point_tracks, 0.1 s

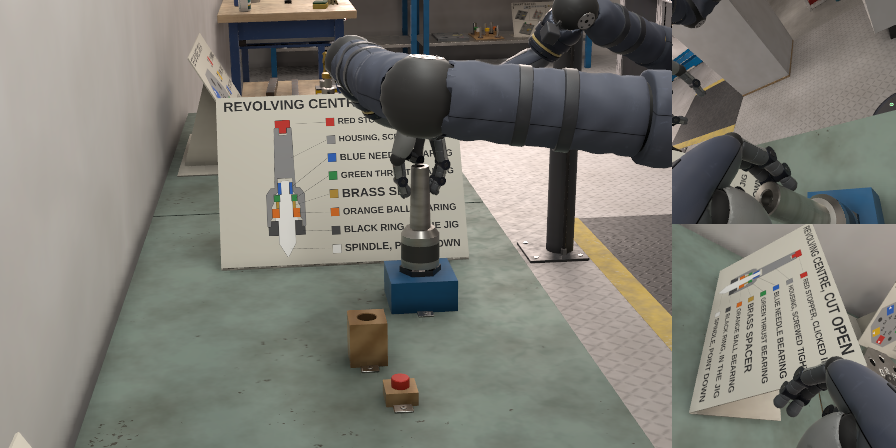R 287 -164 1760, 3 95 30, -92 -9 37, 47, tips 15 16 124, 24 78 126, 6 78 125, -10 40 66, -21 39 59. L 123 -56 1555, 2 95 30, -86 17 -48, 31, tips 14 -24 124, 24 -69 126, 6 -70 125, -10 -43 56, -22 -42 51. Base. Camera 609, -3 -95 -31
0: (507.0, 54.2, 1.723)
1: (525.3, 126.6, 1.747)
2: (486.2, 124.4, 1.772)
3: (0.015, 0.016, 0.124)
4: (0.024, 0.078, 0.126)
5: (0.006, 0.078, 0.125)
6: (-0.010, 0.040, 0.066)
7: (-0.021, 0.039, 0.059)
10: (417.9, 106.1, 1.519)
11: (403.8, 188.3, 1.542)
12: (431.9, 183.0, 1.567)
13: (0.014, -0.024, 0.124)
14: (0.024, -0.069, 0.126)
15: (0.006, -0.070, 0.125)
16: (-0.010, -0.043, 0.056)
17: (-0.022, -0.042, 0.051)
base: (0.000, 0.000, 0.000)

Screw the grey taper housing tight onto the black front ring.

0: (507.3, 54.2, 1.723)
1: (525.4, 126.6, 1.747)
2: (486.5, 124.4, 1.772)
10: (418.6, 105.4, 1.518)
11: (410.1, 189.1, 1.534)
12: (426.5, 180.9, 1.575)
16: (-0.010, -0.041, 0.062)
17: (-0.021, -0.040, 0.055)
base: (0.000, 0.000, 0.001)
